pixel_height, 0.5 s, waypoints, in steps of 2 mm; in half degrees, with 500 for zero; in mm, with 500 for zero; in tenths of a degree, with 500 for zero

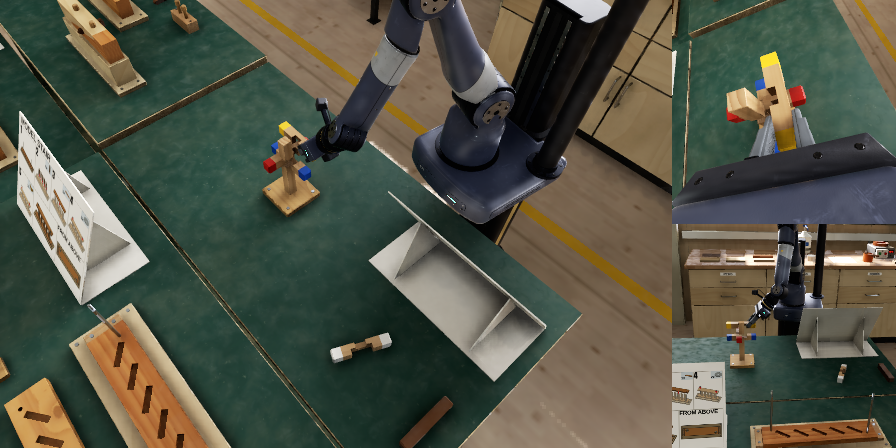R -77 928 866, -44 74 51, 76 0 65, 25. Base. Camera 1902, 0 83 56, 100 0 0

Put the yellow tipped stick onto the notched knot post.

R305149486500500500475 B500500500
